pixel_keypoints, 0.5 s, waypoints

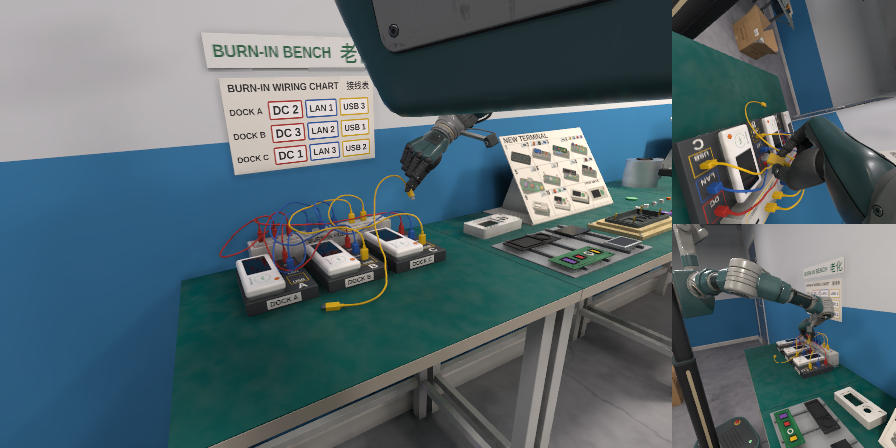R 185 -93 765, -40 81 44, -57 16 -81, 4, tips 16 34 124, 15 60 126, 7 45 63, -10 43 56, -22 42 51. Base. Camera 345, -7 -95 -31

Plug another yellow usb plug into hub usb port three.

R565414588543450628539451644t501516495i503483494m500500500r500500500l500500500 B500500500
